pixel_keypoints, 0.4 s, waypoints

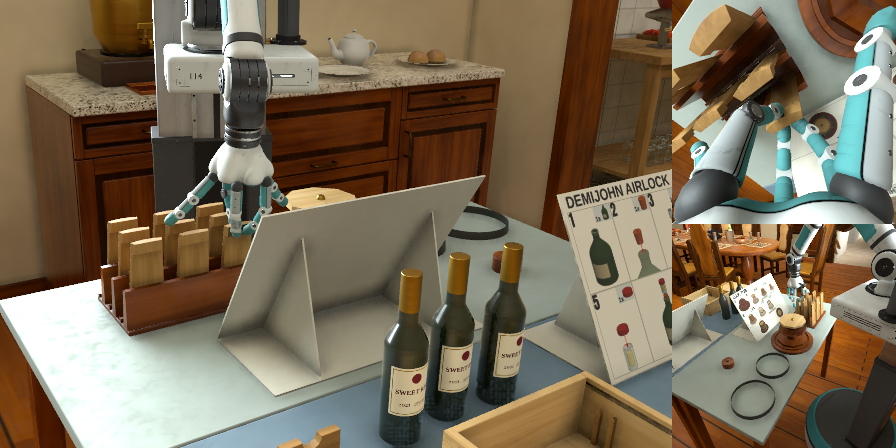R -167 0 1311, -10 90 43, 56 41 -72, 16, tips 0 -14 148, 108 -35 133, 10 14 148, -10 14 148, -110 -36 132. Base. Camera 624, 4 -94 -35

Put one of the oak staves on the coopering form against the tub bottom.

R406386495400479491405487500t500517489i497500502m491487491r508488491l504501503 B500500500
